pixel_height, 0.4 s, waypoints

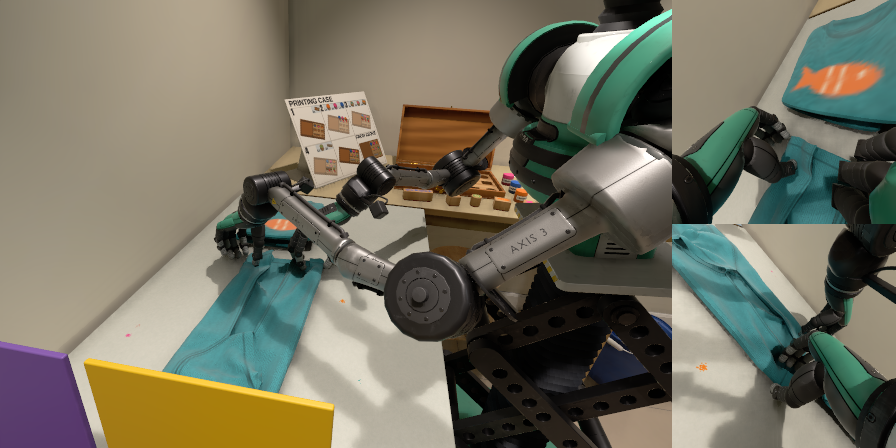R -25 416 606, -7 100 -1, -98 -7 -17, 36, tips 15 21 124, 21 72 126, 4 73 125, -13 73 122, -27 75 109. L -169 418 629, 0 100 0, 71 0 -71, 35, tips 14 -22 124, 21 -72 125, 4 -73 125, -12 -73 121, -27 -75 109. Base. Camera 438, 2 47 88, 100 -5 0

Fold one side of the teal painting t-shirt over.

R314264018t500500500i500500500m500500500r500500500l500500500 L248256016500500500501t501501500i500500500m500500500r500500500l500500500
